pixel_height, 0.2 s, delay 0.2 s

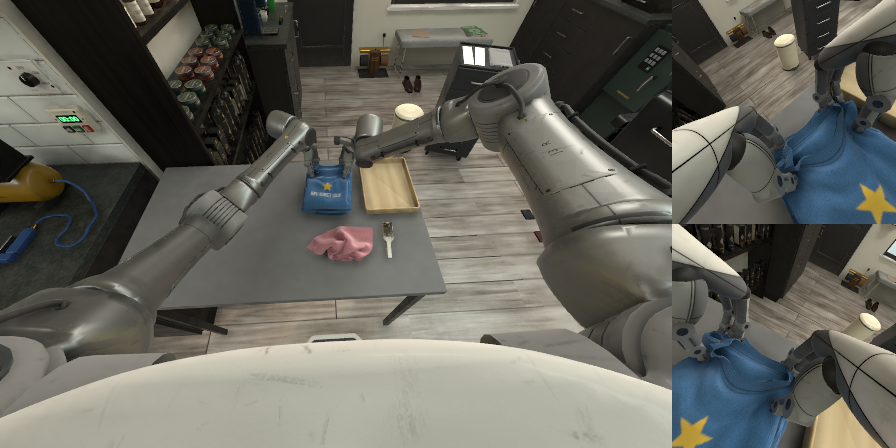R 28 617 629, -20 95 -24, -9 23 97, 26, tips 15 30 134, 26 72 137, 7 73 136, -11 72 133. L -84 617 631, 16 94 -30, -22 -26 -94, 25, tips 15 -30 134, 24 -70 137, 7 -72 136, -11 -72 132. Base. Camera 682, 0 84 54, 100 0 0

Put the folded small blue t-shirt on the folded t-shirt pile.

R342170065503500501531t498484500i499516498m500515499r500520497 L314170064503500499536t497516499i501483499m499480498r500480498 B500500500
